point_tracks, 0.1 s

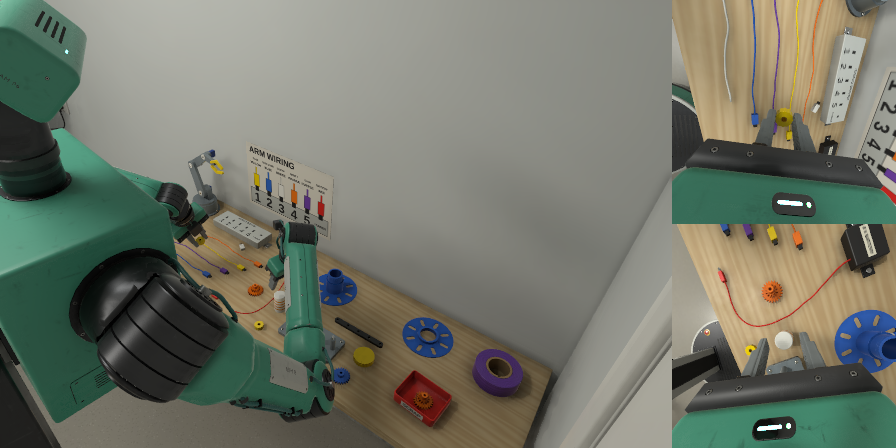R -152 157 1245, -31 60 74, 73 -35 58, 46. L -414 46 1370, 11 53 84, 66 -67 34, 25. Base. Camera 970, 5 -81 -59
0: (289.9, 256.2, 1.156)
1: (270.0, 285.1, 1.226)
2: (289.3, 275.0, 1.264)
10: (183.0, 216.8, 1.269)
11: (204.0, 233.2, 1.378)
12: (192.8, 243.3, 1.363)
base: (0.000, 0.000, 0.000)

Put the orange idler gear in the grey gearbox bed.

0: (276.6, 249.5, 1.191)
1: (256.7, 278.8, 1.256)
2: (273.6, 267.2, 1.300)
10: (183.0, 216.8, 1.269)
11: (202.5, 234.6, 1.376)
12: (194.4, 241.9, 1.365)
